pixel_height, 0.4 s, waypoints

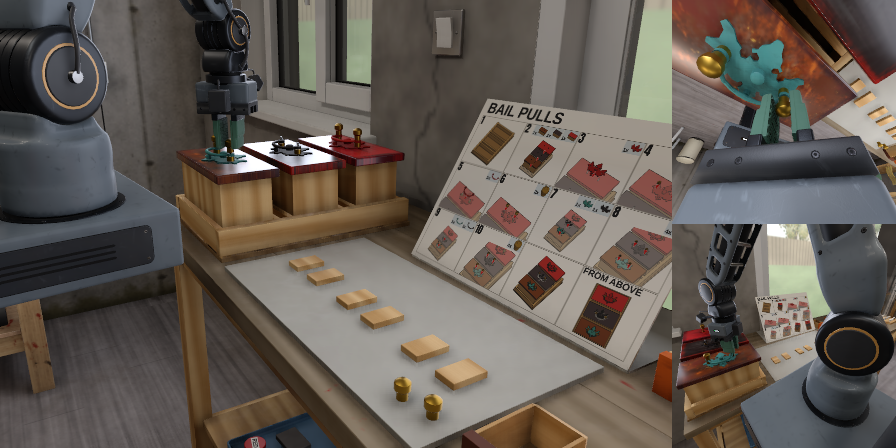R -192 187 1028, 0 100 0, 98 0 -19, 17. Base. Camera 376, 0 32 95, 100 0 0

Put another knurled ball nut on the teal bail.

R228139191500515500483 B500500500
